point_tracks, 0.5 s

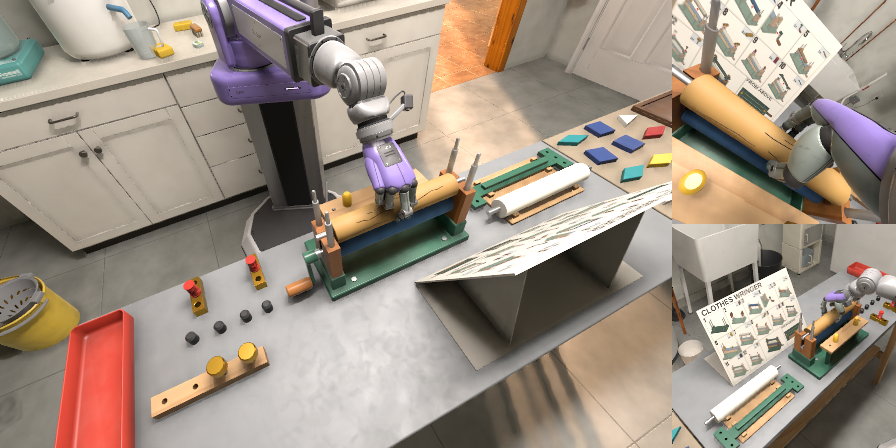R 116 -37 591, 7 65 76, 42 67 -61, 41, tips 15 19 122, 24 75 123, 6 75 123, -8 29 69, -16 30 60. Base. Camera 586, -7 -65 -76
0: (400.2, 153.7, 0.500)
1: (386.3, 194.5, 0.610)
2: (403.1, 214.3, 0.573)
3: (0.015, 0.019, 0.122)
4: (0.024, 0.075, 0.123)
5: (0.006, 0.075, 0.123)
6: (-0.008, 0.029, 0.069)
7: (-0.016, 0.030, 0.060)
base: (0.000, 0.000, 0.000)

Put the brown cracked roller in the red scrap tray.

0: (400.4, 148.6, 0.492)
1: (388.3, 193.0, 0.597)
2: (401.0, 208.1, 0.569)
3: (0.019, 0.058, 0.106)
4: (0.022, 0.051, 0.118)
5: (0.005, 0.050, 0.114)
6: (-0.008, 0.029, 0.064)
7: (-0.016, 0.031, 0.057)
